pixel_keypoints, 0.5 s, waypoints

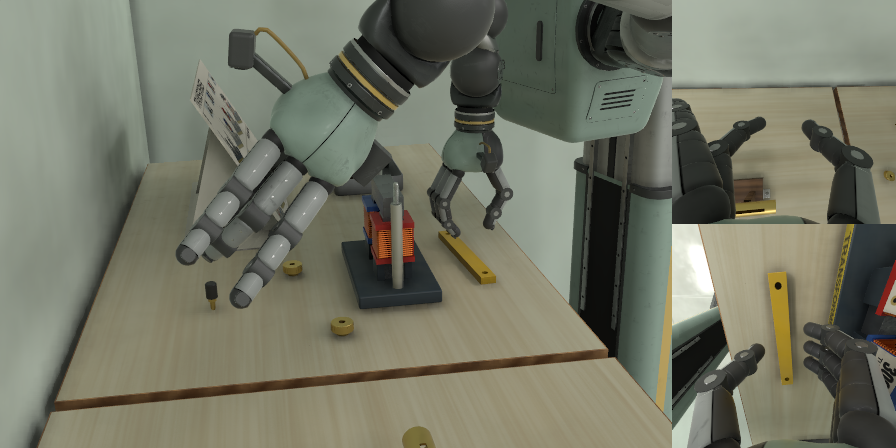R 208 -5 1280, 1 94 33, -98 7 -18, 45, tips 0 -32 145, 23 31 147, 0 31 147, -23 31 147. L -86 4 643, -69 68 25, 0 -35 94, 41, tips 0 30 144, 23 -101 130, 0 -29 146, -23 -102 130. Base. Camera 517, -5 -94 -34

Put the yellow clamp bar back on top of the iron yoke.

R635434515653540514611545514t500500500i500500500m500500500r500500500 L494344500394486503384530496t500500500i500499499m500499500r500500500 B500500500
